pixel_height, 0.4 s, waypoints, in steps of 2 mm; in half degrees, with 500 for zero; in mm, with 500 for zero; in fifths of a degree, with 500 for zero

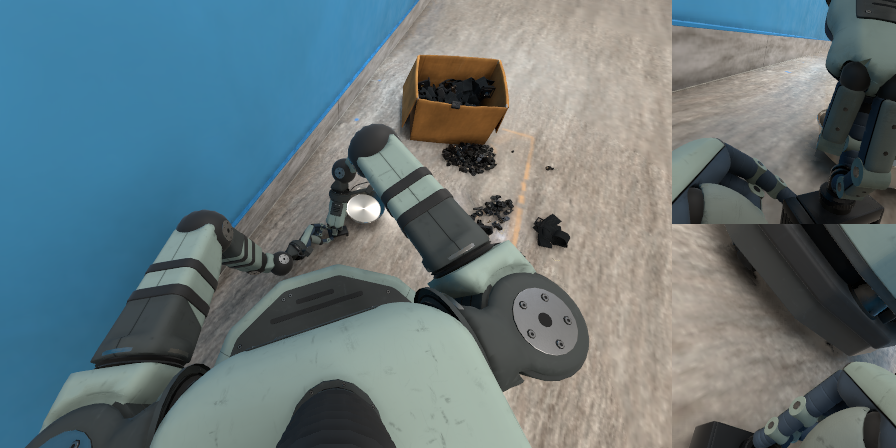R 10 678 325, 0 100 0, -26 0 -97, 0, tips 13 29 104, 19 38 104, 6 45 104, -8 34 49. L -23 710 319, 86 49 18, 20 -1 -98, 14, tips 15 -21 105, 13 -58 105, 5 -38 53, -9 -36 47. Head -17 63. Camera 734, 0 89 45, 100 0 0

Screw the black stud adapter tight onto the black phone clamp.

R338228028501517500499t501511496i499497498m499491497r500500499 L328233012500500500486t498477492i504525491m500500500r500501501
